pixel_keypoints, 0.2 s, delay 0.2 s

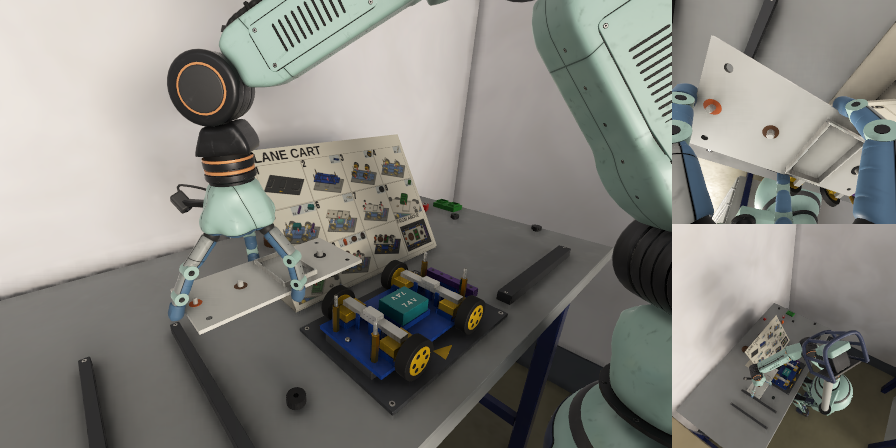R -117 83 458, 6 91 40, 76 -30 58, 142, tips 0 -99 137, 59 34 146, -61 34 146. Base. Camera 360, 0 -93 -37

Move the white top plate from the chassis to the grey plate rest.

R303547370261724380387634385t500503503i482496502m520495502
